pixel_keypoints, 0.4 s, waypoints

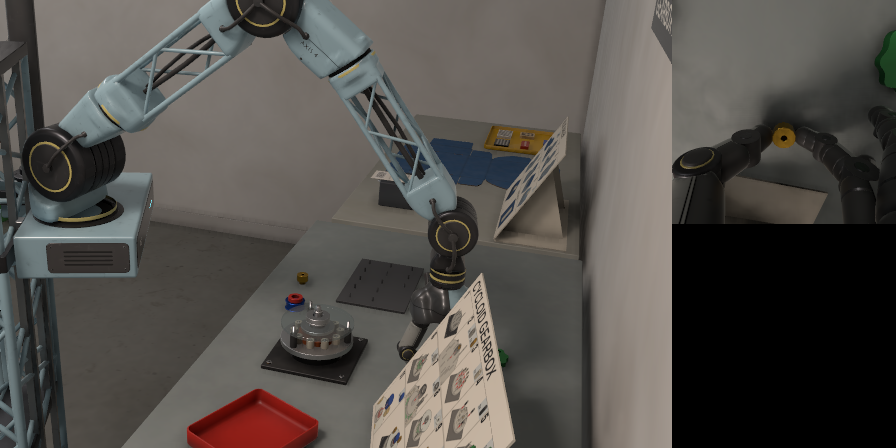R 176 260 1424, -5 93 38, 99 0 12, 22, tips 0 -24 176, 30 95 176, 0 21 180, -30 96 176. Camera 792, 5 -93 -37

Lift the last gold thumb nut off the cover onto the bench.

R605629500583720499614719501t500494500i500524486m500506498r500525484
